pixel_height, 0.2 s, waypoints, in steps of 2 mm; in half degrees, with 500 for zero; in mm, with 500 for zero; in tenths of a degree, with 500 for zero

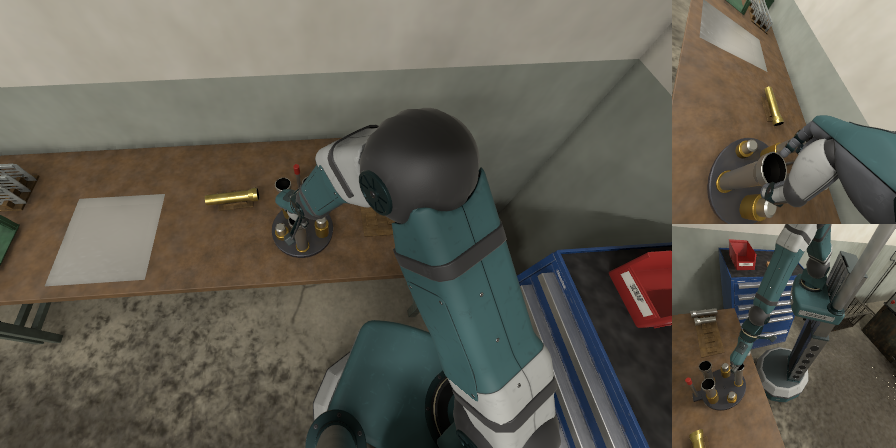R -107 720 417, 12 99 7, -71 4 71, 30, tips 15 16 125, 15 76 126, 7 45 63. Base. Camera 1737, 0 88 48, 100 0 0

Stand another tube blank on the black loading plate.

R300210521499498496509t499494500i500508500m500499507 B500500500
